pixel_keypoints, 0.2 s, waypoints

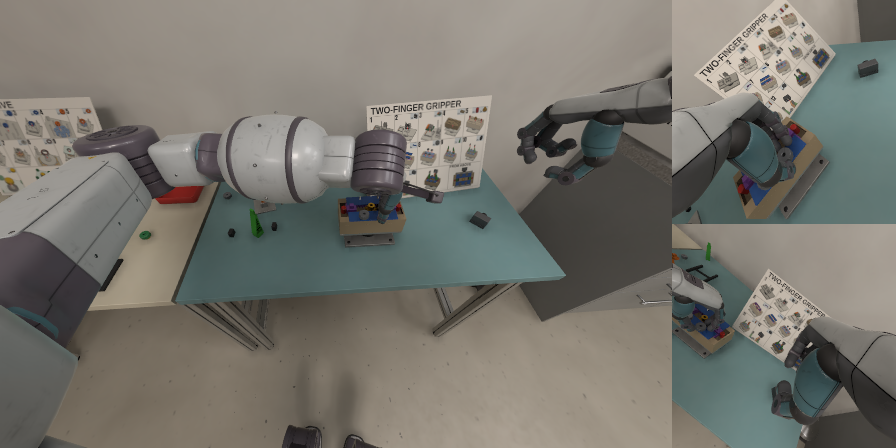R 382 -103 423, 0 63 78, -26 -75 61, 13, tips 24 34 133, 26 82 135, 9 54 93. L 127 -34 585, 0 62 79, -35 74 -58, 27, tips 22 -34 153, 34 -81 154, 9 -81 155. Base. Head 11 51. Camera 562, 0 -63 -77

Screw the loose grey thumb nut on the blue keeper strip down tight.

R756318500708426496692408504t500500500i499501500m500500500 L556425501545487505549471497t500495500i500504500m500505500 B500500500
